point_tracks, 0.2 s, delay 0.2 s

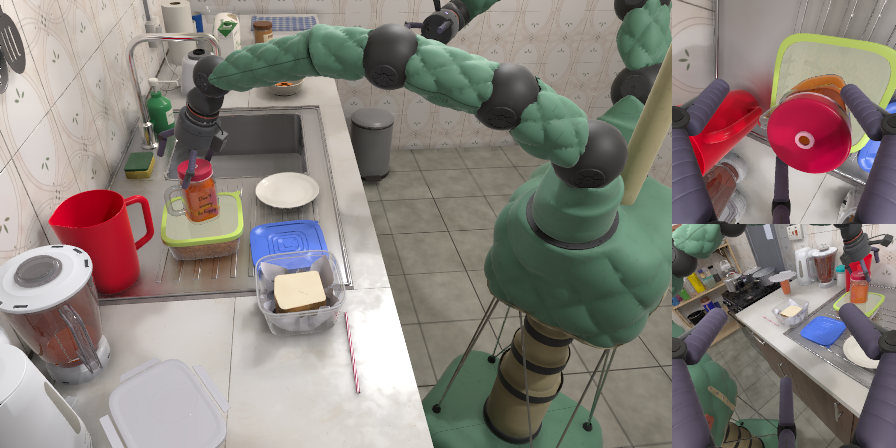R 204 -433 1206, -52 57 -63, -82 -54 19, 102. L -333 -121 1096, -43 64 64, 65 -27 71, 102. Camera 773, 2 -79 -62
0: (439.1, 27.1, 1.282)
1: (441.7, 55.4, 1.195)
2: (398.4, 31.5, 1.217)
10: (196.4, 125.8, 1.019)
11: (206.0, 162.6, 1.139)
12: (157.5, 173.3, 1.053)

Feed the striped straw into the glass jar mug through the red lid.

0: (439.1, 27.2, 1.282)
1: (441.7, 55.4, 1.195)
2: (398.4, 31.4, 1.217)
10: (202.2, 114.4, 0.994)
11: (203.4, 154.7, 1.099)
12: (170.9, 162.0, 1.041)
